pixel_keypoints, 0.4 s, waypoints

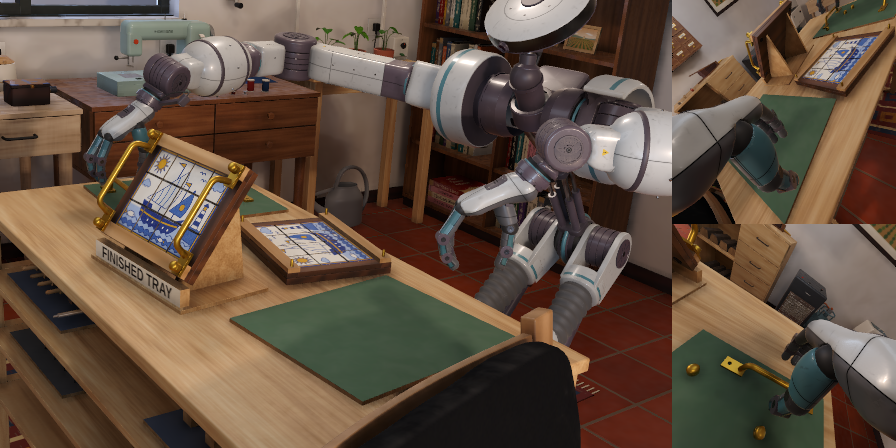R -493 -115 2128, -8 94 33, -83 12 -54, 72, tips 22 13 153, 29 105 155, 6 106 154. L 250 60 1648, -8 94 32, 100 6 6, 66, tips 21 -15 153, 30 -101 155, 5 -101 154. Base. Camera 693, 8 -94 -32

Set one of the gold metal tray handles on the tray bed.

R287359502299432498273435506t500514500i500482500m500483500 L647453500t500500500i500500500m500501500 B500500500
